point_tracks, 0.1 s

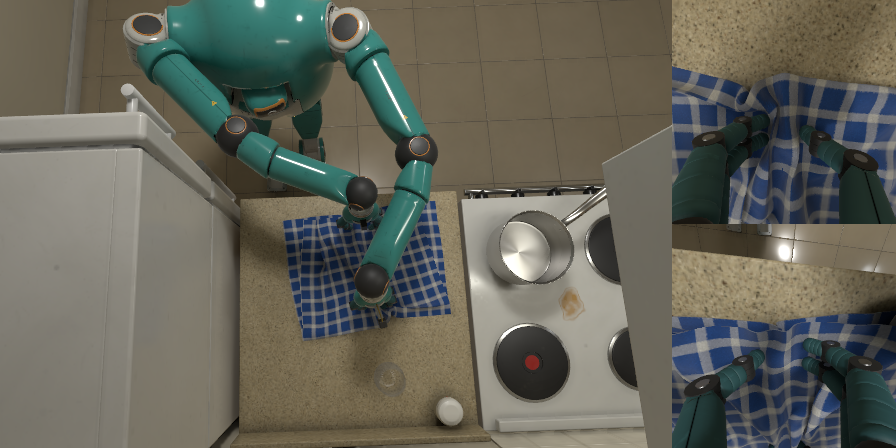R 65 1 1154, 5 29 96, 98 -19 1, 41, tips 0 -30 146, 12 28 147, -12 27 147. L 97 206 1113, 10 37 92, -97 26 0, 32, tips 0 26 146, 12 -23 147, -12 -24 147. Camera 1152, -1 -19 -98
0: (359.7, 209.3, 1.040)
1: (348.3, 225.6, 1.154)
2: (370.4, 221.4, 1.155)
3: (0.000, -0.030, 0.146)
4: (0.012, 0.028, 0.147)
5: (-0.012, 0.027, 0.147)
10: (371.5, 292.3, 1.003)
11: (362.6, 305.2, 1.113)
12: (382.1, 300.0, 1.113)
13: (0.000, 0.026, 0.146)
14: (0.012, -0.023, 0.147)
15: (-0.012, -0.024, 0.147)

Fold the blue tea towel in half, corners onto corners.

0: (361.7, 209.8, 1.044)
1: (351.9, 225.6, 1.159)
2: (370.2, 222.1, 1.159)
3: (0.000, -0.024, 0.146)
4: (0.012, 0.023, 0.147)
5: (-0.012, 0.021, 0.147)
10: (371.8, 292.9, 1.009)
11: (365.2, 304.9, 1.119)
12: (380.2, 300.9, 1.119)
13: (0.000, 0.019, 0.145)
14: (0.012, -0.017, 0.147)
15: (-0.012, -0.018, 0.147)
